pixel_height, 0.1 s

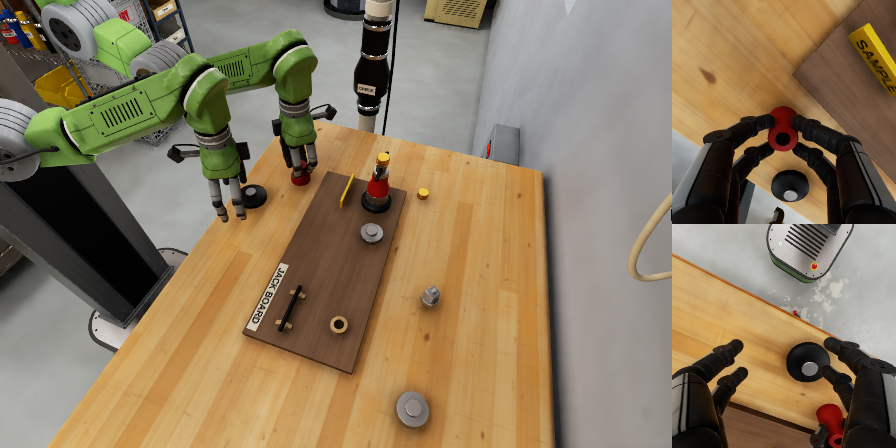R -209 540 493, 0 100 1, -16 -1 99, 89, tips 18 -53 147, 18 53 147, -18 52 147, -18 -53 147. L -76 546 597, 0 100 0, 40 0 -92, 17, tips 18 15 147, 18 -18 146, -18 -18 146, -18 18 146. Base. Camera 589, 1 79 61, 100 -2 0

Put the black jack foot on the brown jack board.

R233195049500500500501t500500500i500500500m500501500r500500500 L298165043500500500496t500501500i500504500m500504500r500496500 B500500500
